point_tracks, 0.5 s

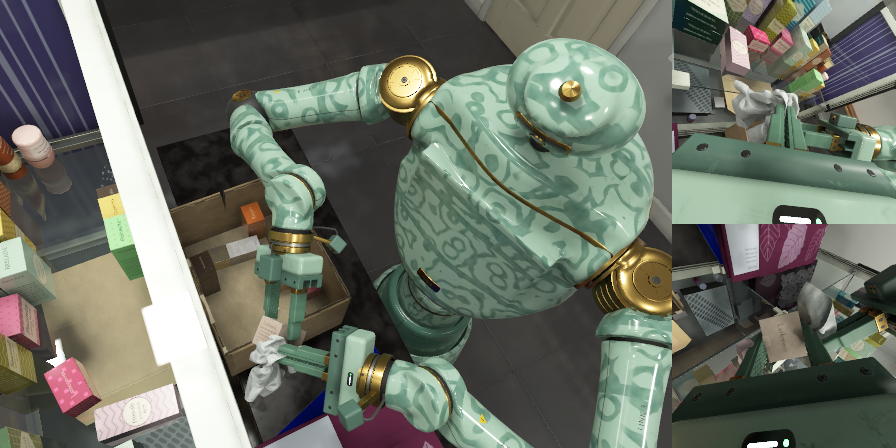R -85 160 760, -11 99 9, 70 14 -70, 48. L -69 189 699, -91 -14 39, 11 -99 -8, 3. Base. Camera 1171, 11 -49 -86
0: (288.6, 249.8, 0.749)
1: (268.0, 319.0, 0.784)
2: (295.0, 331.6, 0.736)
10: (364.9, 375.0, 0.653)
11: (288.0, 346.1, 0.698)
12: (286.3, 361.3, 0.700)
base: (0.000, 0.000, 0.000)

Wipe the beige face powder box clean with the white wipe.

0: (288.8, 249.8, 0.749)
1: (269.9, 319.8, 0.780)
2: (293.1, 330.6, 0.739)
10: (365.2, 375.0, 0.653)
11: (288.3, 345.2, 0.698)
12: (286.4, 362.2, 0.700)
